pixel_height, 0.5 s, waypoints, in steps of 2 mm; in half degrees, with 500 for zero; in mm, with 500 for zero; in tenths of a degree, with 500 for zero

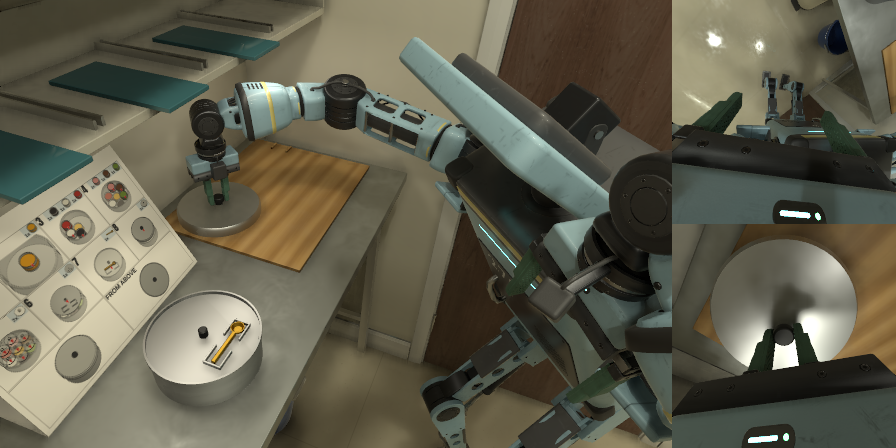R -265 669 925, 0 100 0, 84 0 54, 27. L 232 376 297, -7 98 20, -28 -21 94, 110. Base. Camera 1582, 2 63 78, 100 -4 0

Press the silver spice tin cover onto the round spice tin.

R215184475500500500490 L547334603 B500500500
